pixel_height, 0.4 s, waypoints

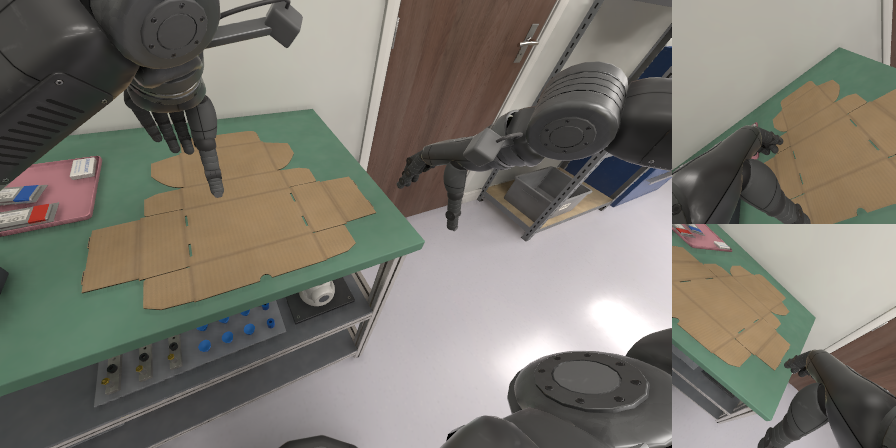R 180 295 350, 0 100 0, -52 0 86, 96, tips 15 -12 123, 21 106 124, 4 106 125, -13 107 122, -28 104 102. L -157 222 313, 0 100 0, 52 0 -85, 96, tips 15 12 123, 20 -106 124, 4 -97 125, -13 -102 122, -28 -103 103. Base. Head -32 38. Camera 442, 6 72 69, 100 -9 0

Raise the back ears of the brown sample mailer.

R426200147 L203161220500500500476i495500500m502553450r502562445l506564460 B500500500
